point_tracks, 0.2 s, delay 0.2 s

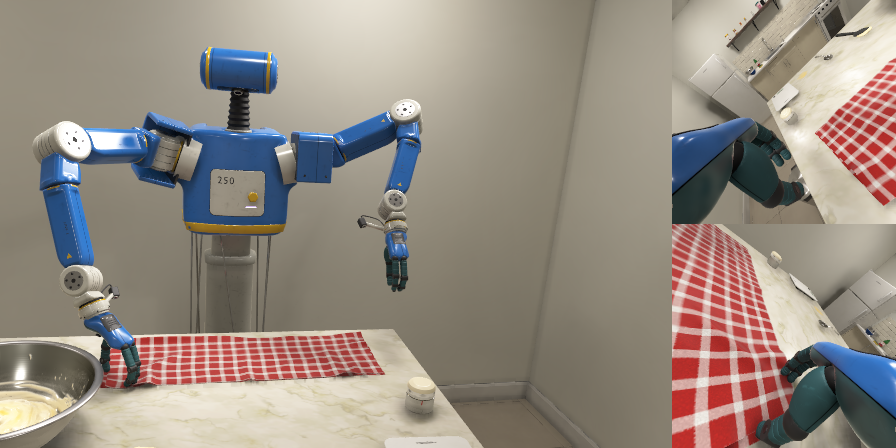R -483 332 1266, -8 97 23, 84 19 -51, 69, tips 15 4 123, 21 89 125, 4 88 125. L 153 160 1524, -7 98 18, -23 -19 95, 35, tips 15 -22 124, 21 -72 125, 4 -72 125. Base. Camera 672, 8 -97 -23
0: (117.4, 322.1, 1.238)
1: (105.2, 365.9, 1.288)
2: (131.3, 378.8, 1.243)
3: (0.015, 0.004, 0.123)
4: (0.021, 0.089, 0.125)
5: (0.004, 0.088, 0.125)
10: (396.0, 238.9, 1.502)
11: (388.8, 279.7, 1.550)
12: (395.5, 285.7, 1.497)
13: (0.015, -0.022, 0.124)
14: (0.021, -0.072, 0.125)
15: (0.004, -0.072, 0.125)
base: (0.000, 0.000, 0.000)

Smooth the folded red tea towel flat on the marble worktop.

0: (117.1, 321.5, 1.237)
1: (110.7, 368.1, 1.277)
2: (125.0, 375.2, 1.252)
3: (0.017, 0.035, 0.120)
4: (0.021, 0.068, 0.123)
5: (0.004, 0.078, 0.124)
10: (396.0, 239.0, 1.501)
11: (388.8, 279.7, 1.550)
12: (395.5, 285.8, 1.497)
15: (0.004, -0.073, 0.125)
